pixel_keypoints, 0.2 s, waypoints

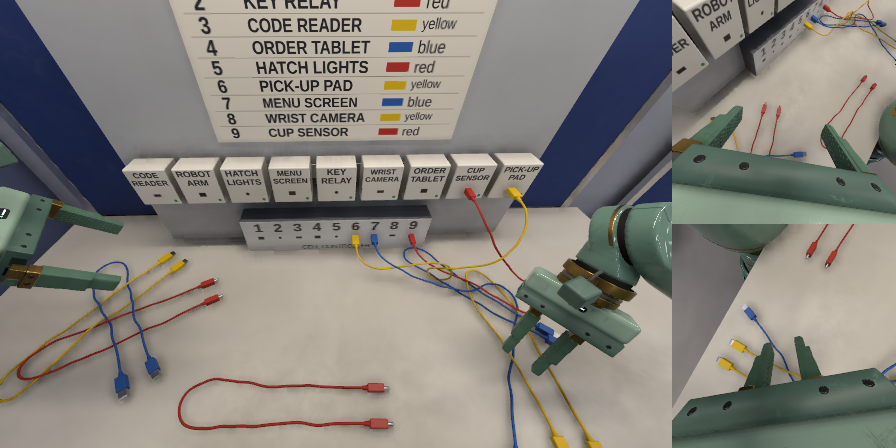R 281 194 373, -37 86 36, -67 -51 53, 30. L -334 41 369, 55 33 77, 50 60 -62, 110. Base. Head -3 44. Camera 501, 0 -72 -70

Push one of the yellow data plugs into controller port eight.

R749619493718735486679699476 L144500499 B500500500
